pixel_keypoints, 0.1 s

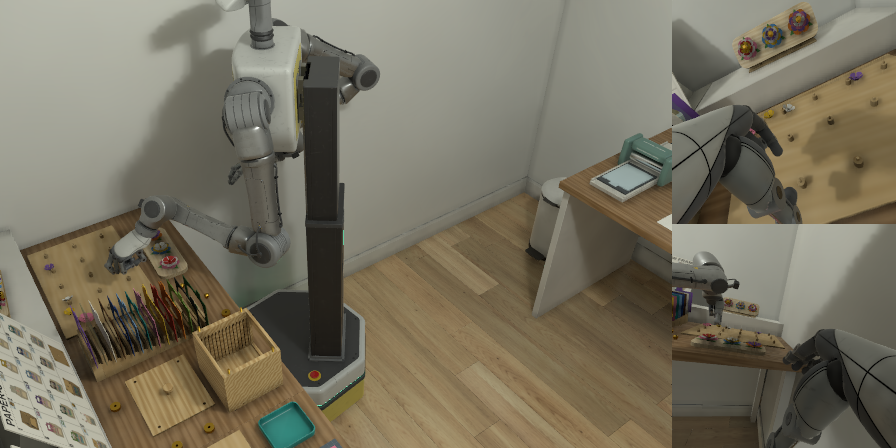R -309 -132 2264, -34 94 7, -88 -29 -38, 104, tips 9 -10 133, 25 112 135, 6 113 135, -11 113 131. L -630 134 1935, -14 72 68, 74 -38 55, 27, tips 15 -20 122, 17 -81 123, 7 -47 80, -11 -44 71. Base. Camera 1349, 0 -79 -62

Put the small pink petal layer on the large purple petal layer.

R423395500t500500500i500500500m500500500r500500500 L277538483287574485271587479t500500500i500500500m500500500r500500500 B500500500
